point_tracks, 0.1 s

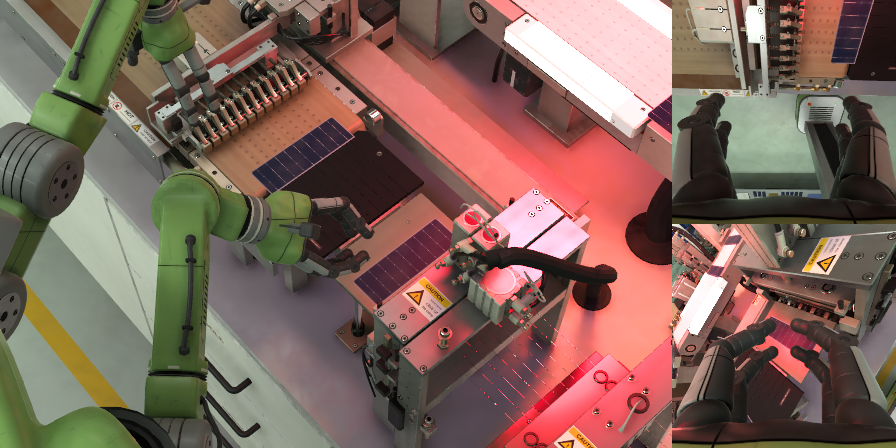R 24 26 1492, 81 19 56, -19 98 -7, 15, tips 18 -16 147, 18 15 147, -18 15 147, -18 -15 147. L -236 -205 1612, 2 54 84, 65 63 -42, 126, tips 18 74 147, 18 -74 147, -18 -74 147, -18 74 147. Camera 1592, -2 -54 -84
0: (277.5, 225.2, 1.425)
1: (355.3, 229.5, 1.493)
2: (350.5, 255.2, 1.491)
3: (0.018, -0.016, 0.147)
4: (0.018, 0.015, 0.147)
5: (-0.018, 0.015, 0.147)
6: (-0.018, -0.015, 0.147)
10: (158.6, 22.7, 1.511)
11: (201.7, 110.3, 1.581)
12: (141.9, 51.7, 1.643)
13: (0.018, 0.074, 0.147)
14: (0.018, -0.074, 0.147)
15: (-0.018, -0.074, 0.147)
16: (-0.018, 0.074, 0.147)

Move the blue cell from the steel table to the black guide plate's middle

0: (279.3, 234.2, 1.443)
1: (353.8, 228.9, 1.515)
2: (354.6, 255.0, 1.508)
4: (0.018, 0.016, 0.147)
5: (-0.018, 0.016, 0.147)
6: (-0.018, -0.016, 0.147)
10: (155.7, 19.4, 1.512)
11: (199.0, 106.9, 1.582)
12: (139.2, 48.4, 1.644)
